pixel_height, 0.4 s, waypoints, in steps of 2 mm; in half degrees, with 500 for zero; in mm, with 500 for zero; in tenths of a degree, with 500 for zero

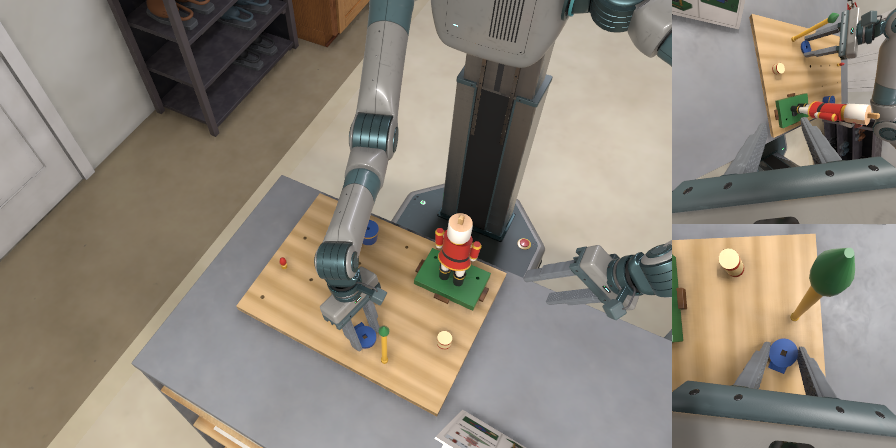R -27 1223 551, 17 97 -16, -68 0 -73, 49. L 329 1058 567, -55 77 33, -66 -64 39, 61. Base. Camera 2101, -6 82 57, 100 7 0

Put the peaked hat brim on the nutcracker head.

R384288506504540502490 B500500500
